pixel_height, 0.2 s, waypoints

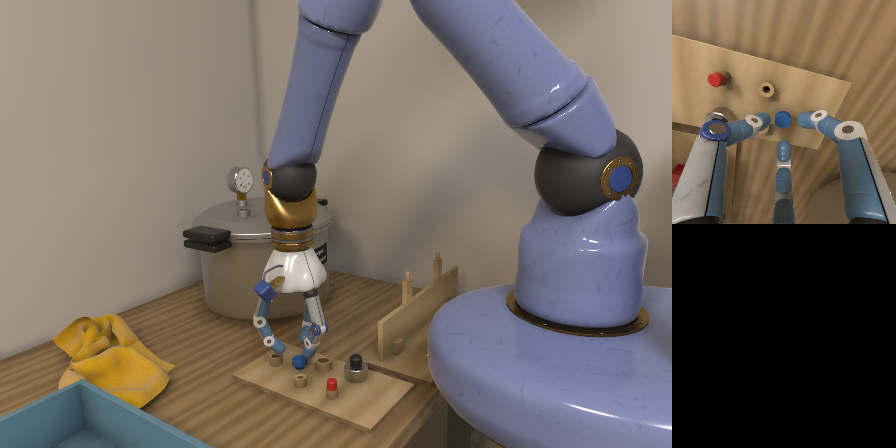R -66 362 711, 0 100 0, -64 0 77, 36, tips 0 -26 147, 23 13 146, -22 13 147. Base. Camera 413, -1 25 97, 100 3 0

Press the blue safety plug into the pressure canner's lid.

R297352033500500500485t500508500i493496500m506496500 B500500500
